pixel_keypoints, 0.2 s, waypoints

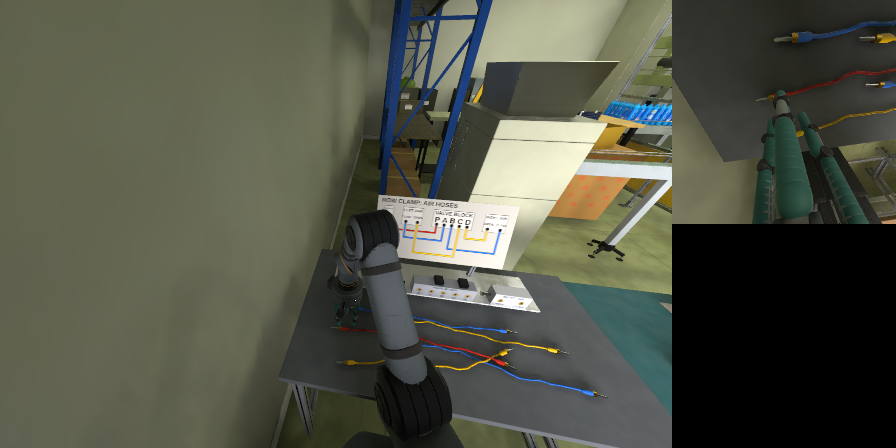R 38 353 836, 0 82 58, 89 -27 37, 45. Base. Camera 856, 0 -81 -58

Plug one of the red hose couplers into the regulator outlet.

R510609500502645500517634500
